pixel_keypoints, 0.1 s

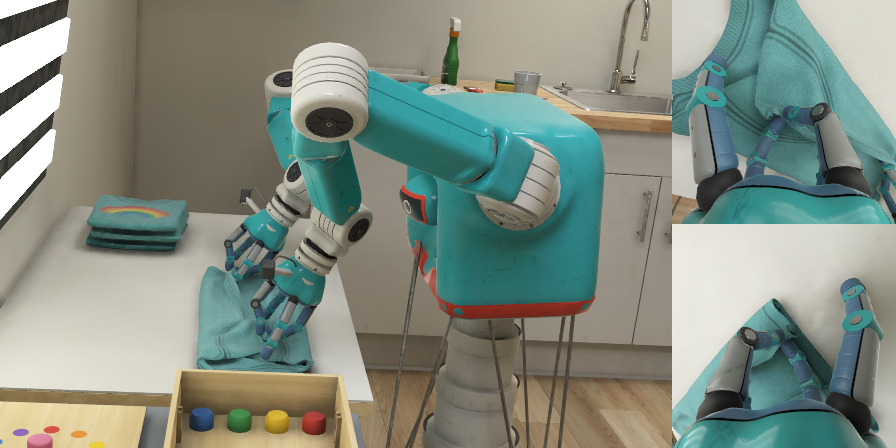R -185 82 1766, -64 74 18, 76 60 24, 0, tips 0 -8 121, 76 0 121, 0 4 118, -75 0 122. L -106 164 1472, -54 82 20, -84 -50 -21, 0, tips 0 8 120, 76 0 121, 0 -5 119, -76 0 122. Base. Camera 1343, 8 -96 -28

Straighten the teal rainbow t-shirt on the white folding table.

R439493500t500523481i500500500m500472474r500500499 L472564500425655500436664500t500478482i500500500m500529473r500500500 B500500500
